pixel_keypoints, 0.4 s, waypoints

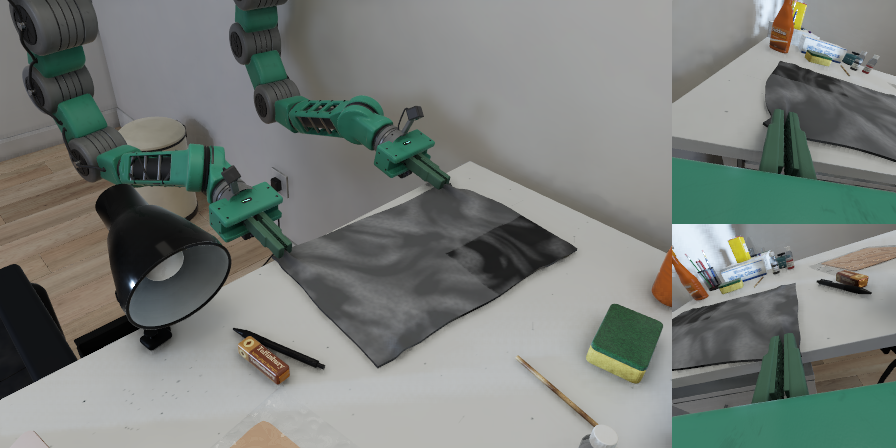R -74 46 856, 64 59 -49, -75 38 -53, 4. L 204 -71 1018, 64 59 -50, -76 38 -53, 5. Base. Camera 1290, 0 -81 -58

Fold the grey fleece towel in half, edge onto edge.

R406477503454541504444549507 L561390506600446507611438510 B500500500
